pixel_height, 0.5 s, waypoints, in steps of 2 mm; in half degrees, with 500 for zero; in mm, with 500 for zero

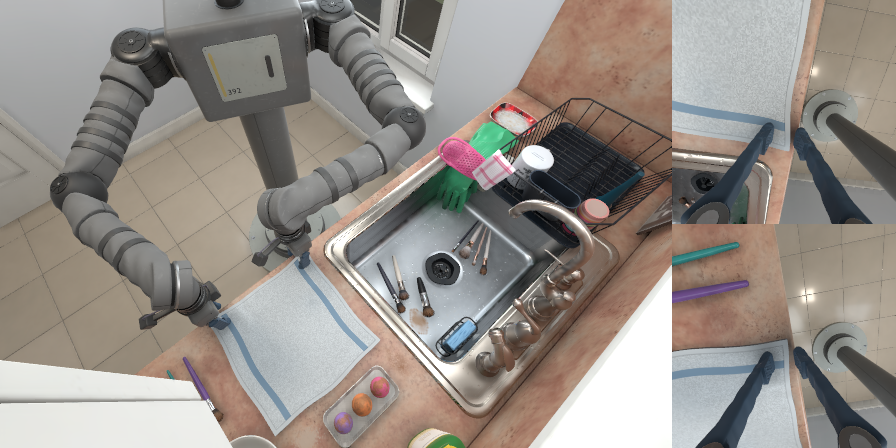R -304 813 179, 0 100 0, -63 0 77, 31. L -116 813 332, 0 100 1, -63 0 78, 32. Camera 1745, -2 89 46, 100 2 0

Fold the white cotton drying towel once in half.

R219316464500500500471 L298257464500500500469
